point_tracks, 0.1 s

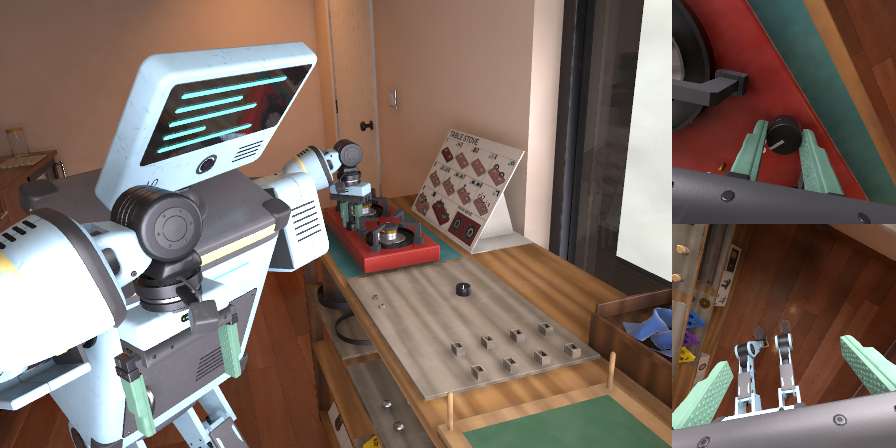R -166 193 601, 8 94 33, -62 31 -72, 110. L 48 -2 1526, 7 94 33, -85 -11 51, 33. Base. Camera 1479, -8 -94 -33
0: (171.7, 298.3, 0.561)
1: (234.0, 363.1, 0.648)
2: (140.4, 424.5, 0.555)
10: (348.6, 182.6, 1.486)
11: (343.6, 221.3, 1.540)
12: (359.3, 223.4, 1.513)
base: (0.000, 0.000, 0.000)

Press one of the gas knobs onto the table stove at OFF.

0: (171.5, 298.2, 0.561)
1: (233.8, 363.1, 0.648)
2: (140.2, 424.5, 0.555)
10: (348.6, 182.6, 1.486)
11: (345.0, 221.6, 1.537)
12: (357.7, 223.2, 1.515)
